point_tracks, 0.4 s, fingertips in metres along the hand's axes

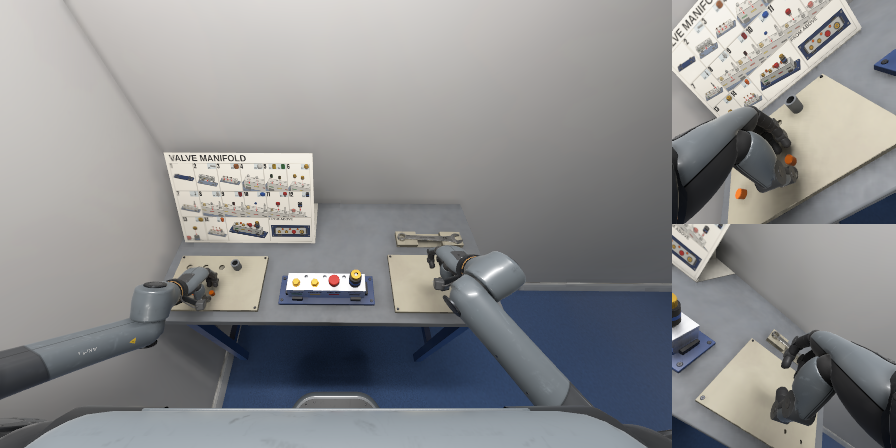R 270 135 665, 0 63 78, -1 -78 63, 16, tips 17 24 107, 26 69 109, 6 44 75, -13 40 66. L -389 206 764, 0 62 79, 0 79 -62, 29, tips 16 -24 123, 26 -69 124, 6 -69 124, -13 -40 67. Base. Head 0 52. Camera 752, 0 -62 -78
0: (452.1, 248.7, 0.572)
1: (437.4, 279.4, 0.654)
2: (433.9, 267.4, 0.676)
3 thumb: (0.017, 0.024, 0.107)
4 index: (0.026, 0.069, 0.109)
5 middle: (0.006, 0.044, 0.075)
6 ring: (-0.013, 0.040, 0.066)
10: (191.3, 271.7, 0.670)
11: (206.4, 297.5, 0.749)
12: (211.3, 282.4, 0.779)
13 thumb: (0.016, -0.024, 0.123)
14 index: (0.026, -0.069, 0.124)
15 middle: (0.006, -0.069, 0.124)
16 ring: (-0.013, -0.040, 0.067)
base: (0.000, 0.000, 0.000)
head: (0.000, 0.900)

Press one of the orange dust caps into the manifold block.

0: (452.2, 248.8, 0.572)
1: (437.5, 279.6, 0.653)
2: (434.0, 267.4, 0.676)
3 thumb: (0.017, 0.024, 0.108)
5 middle: (0.006, 0.044, 0.074)
10: (192.7, 273.2, 0.676)
11: (207.5, 298.7, 0.755)
12: (212.4, 283.5, 0.785)
13 thumb: (0.017, -0.024, 0.123)
15 middle: (0.006, -0.070, 0.124)
16 ring: (-0.013, -0.040, 0.066)
head: (0.002, 0.900)
